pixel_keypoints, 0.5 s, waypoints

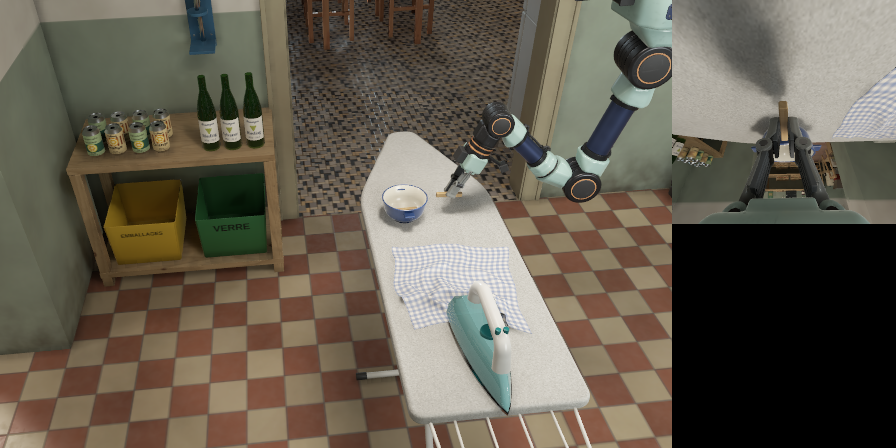R 314 -92 1778, -42 74 53, 11 62 -78, 9. Base. Camera 1985, -2 -79 -62

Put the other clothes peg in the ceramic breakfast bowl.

R602383483580437479583443483 B500500500
